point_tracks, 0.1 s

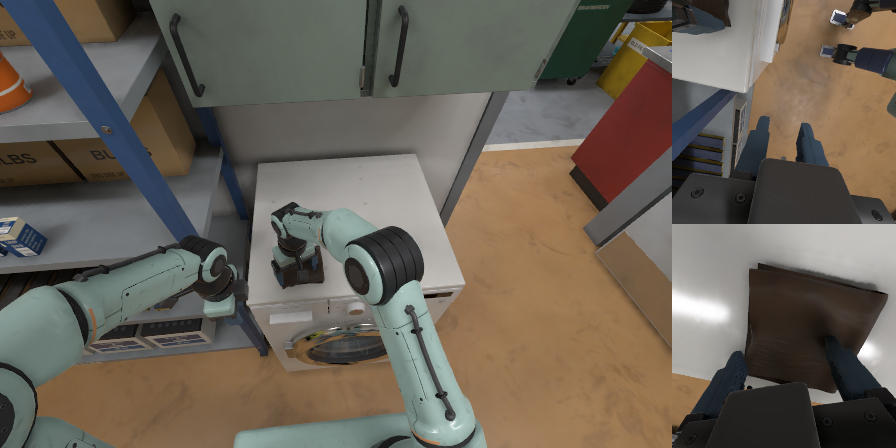R -108 132 841, -3 63 78, 86 -38 34, 88. L -221 191 671, -1 60 80, 13 79 -60, 32. Camera 767, 0 -60 -80
0: (292.3, 246.4, 0.747)
1: (277.5, 279.7, 0.823)
2: (313.0, 262.8, 0.859)
10: (218.2, 286.2, 0.575)
11: (233.7, 321.9, 0.655)
12: (235.2, 299.0, 0.687)

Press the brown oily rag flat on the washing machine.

0: (292.2, 246.8, 0.748)
1: (277.1, 279.9, 0.823)
2: (312.5, 263.2, 0.860)
10: (218.1, 285.9, 0.575)
11: (233.7, 321.7, 0.655)
12: (235.2, 298.8, 0.687)
